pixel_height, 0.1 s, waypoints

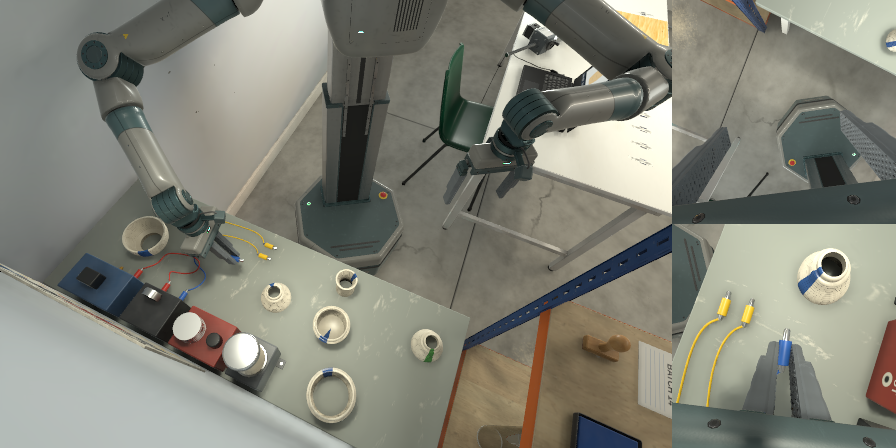R -263 925 406, 32 94 -8, -23 -1 -97, 13. L 366 698 482, 0 100 0, -99 0 -15, 128. Base. Camera 1034, 3 87 49, 100 -4 0

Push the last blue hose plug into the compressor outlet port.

R224270120500579499487 L474194337500500500500 B500500500
